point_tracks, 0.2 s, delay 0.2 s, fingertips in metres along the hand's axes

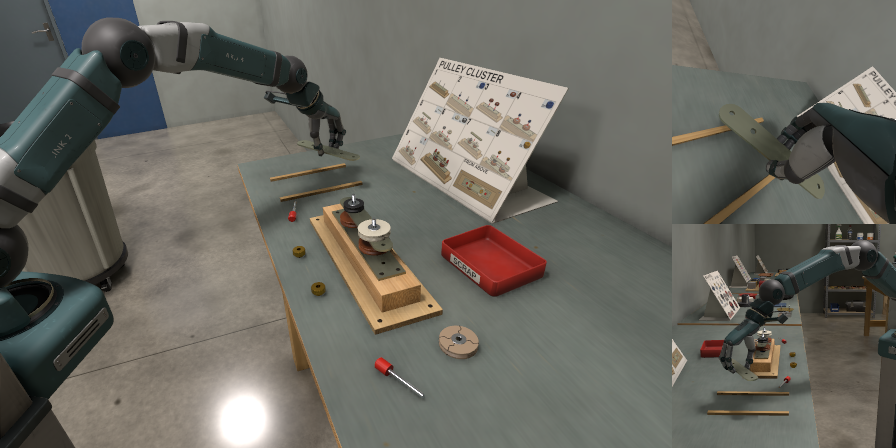R -23 -194 1114, 6 85 53, 66 -43 62, 28, tips 16 25 124, 21 68 125, 5 69 125. Base. Camera 505, -7 -86 -51
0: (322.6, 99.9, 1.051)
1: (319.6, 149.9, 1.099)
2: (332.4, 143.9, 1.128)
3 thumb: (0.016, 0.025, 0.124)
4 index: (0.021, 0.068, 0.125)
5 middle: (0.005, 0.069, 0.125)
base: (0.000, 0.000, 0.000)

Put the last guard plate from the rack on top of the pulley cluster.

0: (325.0, 94.0, 0.980)
1: (323.4, 146.6, 1.033)
2: (333.6, 142.4, 1.052)
3 thumb: (0.017, 0.047, 0.118)
4 index: (0.020, 0.054, 0.121)
5 middle: (0.005, 0.061, 0.123)
